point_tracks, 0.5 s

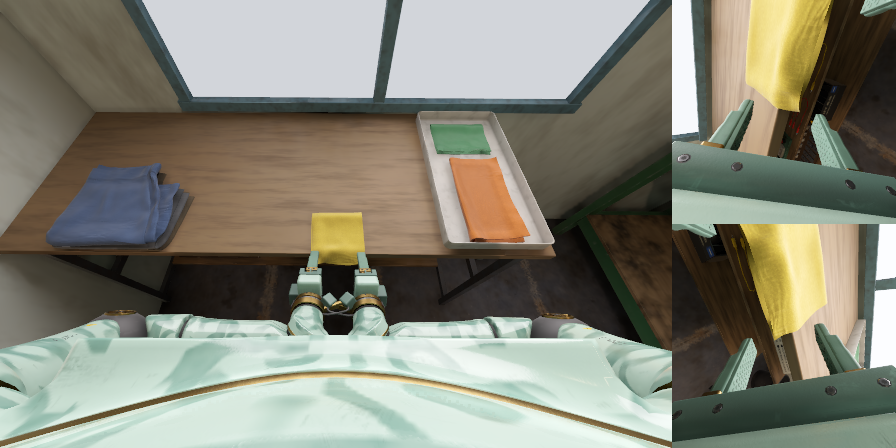R 62 115 631, -1 -45 89, 0 -89 -45, 68. L -53 111 629, 2 -46 89, 0 89 46, 68. Base. Head 0 60. Camera 1408, 0 -50 -87
0: (365.3, 303.5, 0.524)
1: (358.7, 282.0, 0.651)
2: (360.4, 253.9, 0.611)
10: (308.6, 302.2, 0.522)
11: (314.8, 280.7, 0.649)
12: (313.5, 252.5, 0.609)
base: (0.000, 0.000, 0.000)
head: (0.001, 1.048)

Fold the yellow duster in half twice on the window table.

0: (364.1, 310.9, 0.546)
1: (358.0, 284.9, 0.671)
2: (359.9, 259.2, 0.623)
10: (310.2, 309.0, 0.545)
11: (315.8, 283.2, 0.671)
12: (314.4, 257.5, 0.623)
